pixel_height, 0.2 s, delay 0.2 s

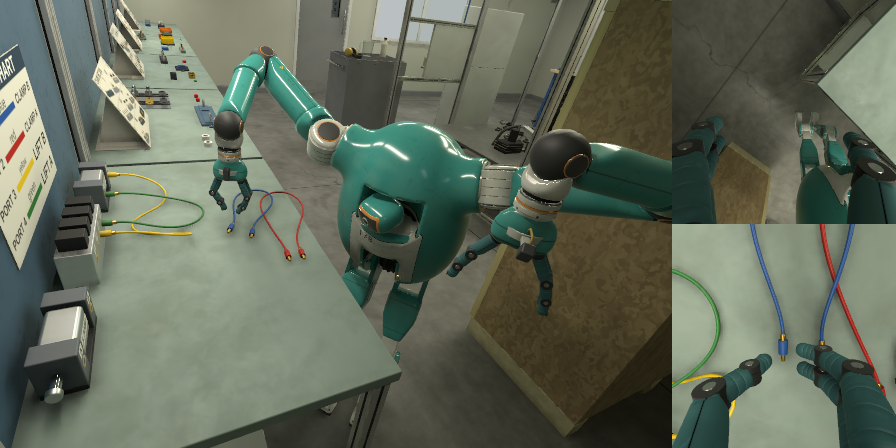R -232 553 915, 1 100 0, 100 -1 0, 26, tips 0 -22 146, 12 21 146, -12 21 147. L 324 385 469, 0 100 0, -90 0 44, 126, tips 0 75 145, 12 -74 147, -12 -74 147. Base. Camera 629, 7 53 84, 99 -12 0

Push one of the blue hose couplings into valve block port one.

R230216038500506500501t500500500i500500500m500500500 L497285244 B500500500
